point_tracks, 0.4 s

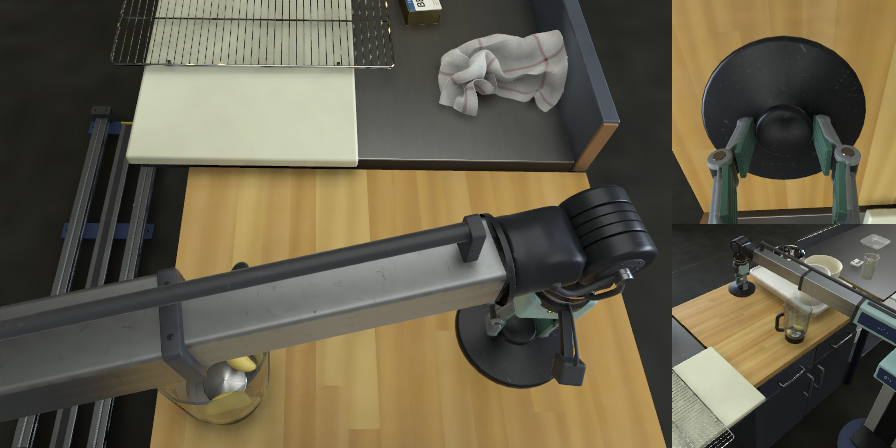R 228 125 704, -5 50 86, -100 -4 -4, 50. Base. Camera 792, 5 -50 -86
0: (554.5, 283.8, 0.600)
1: (545.2, 323.8, 0.705)
2: (489.5, 322.2, 0.702)
base: (0.000, 0.000, 0.000)

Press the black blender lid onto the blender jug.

0: (484.2, 261.3, 0.526)
1: (481.0, 309.7, 0.631)
2: (427.5, 308.0, 0.628)
